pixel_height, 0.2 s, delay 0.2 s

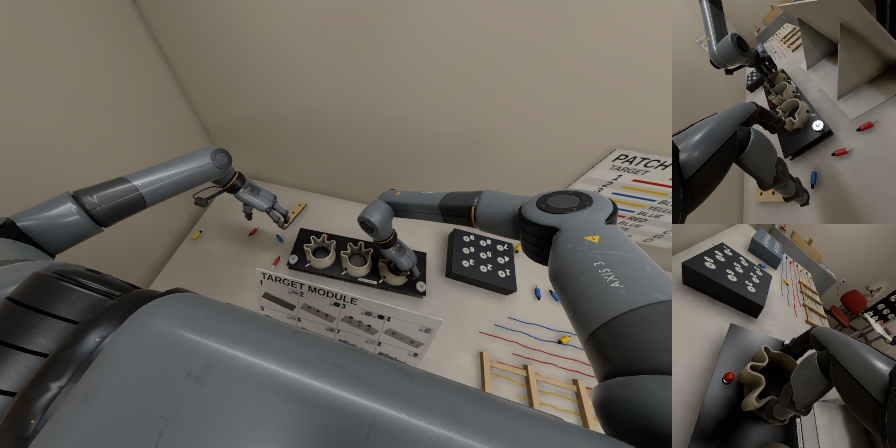R 196 672 277, 1 100 1, 80 0 -60, 81, tips 17 -4 123, 28 95 127, 6 93 124, -14 43 57. L -214 580 387, -1 100 0, -98 -1 19, 96, tips 17 11 122, 29 -104 124, 6 -104 125, -13 -40 67. Base. Head 17 57. Camera 758, 0 84 54, 100 0 0

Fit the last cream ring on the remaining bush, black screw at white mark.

R396265082500500501515t500493499i501509498m500511500r500497507 L266219178t500500501i500500500m500500500r500500500 B500500500
